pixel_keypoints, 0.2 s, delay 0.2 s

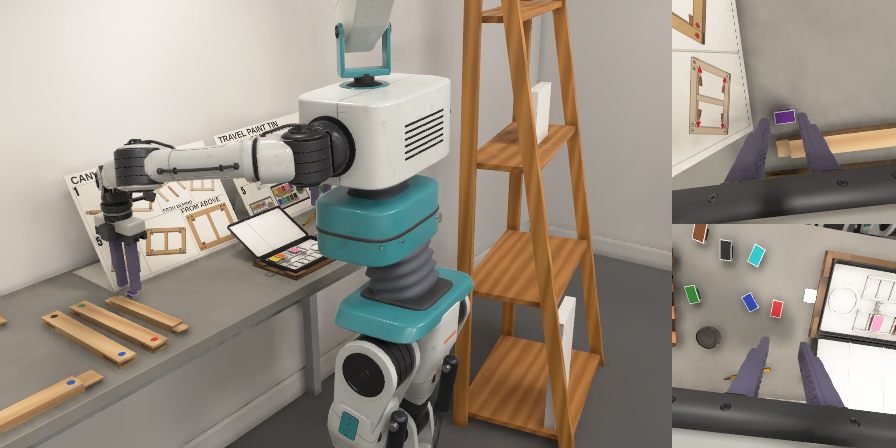R -40 -69 1988, 4 93 36, -64 30 -71, 40. L -485 139 1682, 4 93 36, 80 18 -57, 39. Base. Camera 745, -4 -93 -35

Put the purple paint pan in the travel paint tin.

L289527505306602504288592506 B500500500
